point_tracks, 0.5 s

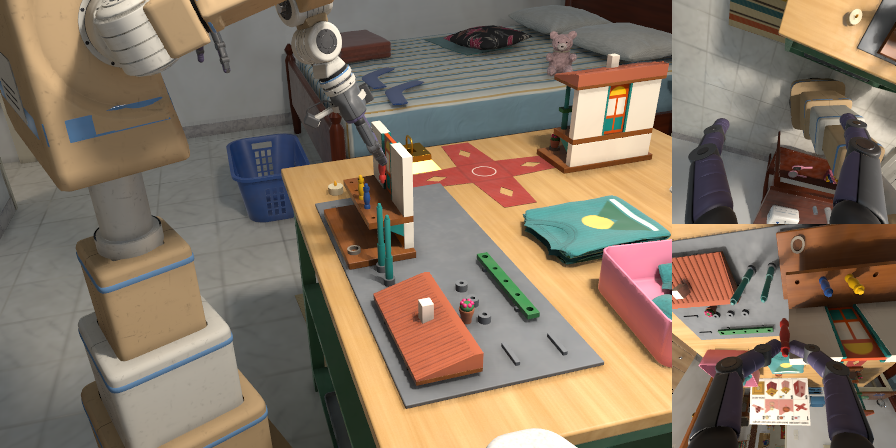R 81 -126 1157, 49 76 44, -8 -46 88, 6, tips 0 -11 145, 0 12 146. L -296 -390 1507, 7 88 47, 56 36 -75, 126, tips 0 75 146, 0 -74 147. Base. Camera 1457, -7 -88 -47
0: (348.1, 100.1, 1.105)
1: (380.1, 157.6, 1.146)
2: (378.1, 152.3, 1.169)
3: (0.000, -0.011, 0.145)
4: (0.000, 0.012, 0.146)
10: (203.5, 8.8, 1.451)
11: (225.0, 65.9, 1.453)
12: (199.6, 56.0, 1.562)
13: (0.000, 0.075, 0.146)
14: (0.000, -0.074, 0.147)
base: (0.000, 0.000, 0.000)

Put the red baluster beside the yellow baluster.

0: (332.6, 89.4, 1.187)
1: (362.1, 144.0, 1.226)
2: (362.2, 140.3, 1.244)
3: (0.000, 0.005, 0.138)
4: (0.000, -0.010, 0.135)
10: (203.3, 8.9, 1.451)
11: (224.8, 65.9, 1.453)
12: (199.5, 56.1, 1.562)
